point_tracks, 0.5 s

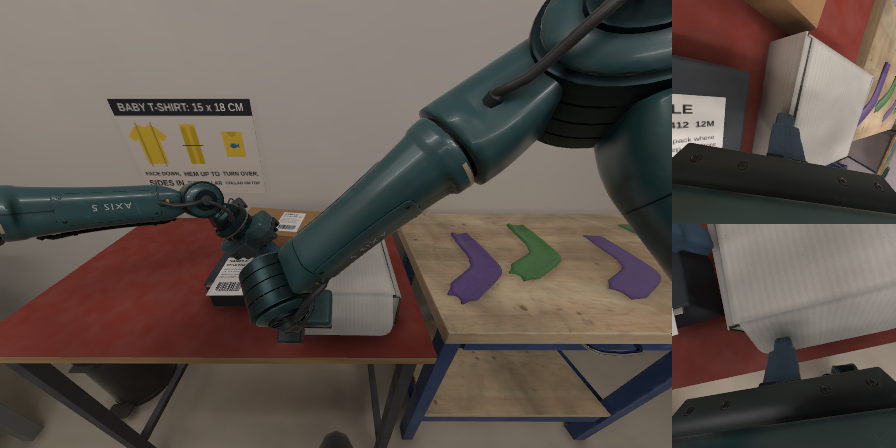R -60 175 412, 2 52 86, 100 1 -3, 0. L -122 80 515, 55 59 60, 83 -45 -32, 0. Base. Head 0 32. Camera 430, 0 -85 -52
0: (290.3, 304.5, 0.309)
1: (297.1, 317.8, 0.412)
2: (308.0, 318.1, 0.411)
10: (240.2, 227.7, 0.443)
11: (285.2, 256.0, 0.512)
12: (278.6, 259.5, 0.518)
base: (0.000, 0.000, 0.000)
head: (0.001, 0.551)

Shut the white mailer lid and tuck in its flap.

0: (290.3, 293.4, 0.307)
1: (296.7, 309.0, 0.410)
2: (308.6, 309.3, 0.410)
10: (241.6, 231.4, 0.447)
11: (285.6, 260.0, 0.514)
12: (278.9, 263.4, 0.521)
head: (0.003, 0.553)
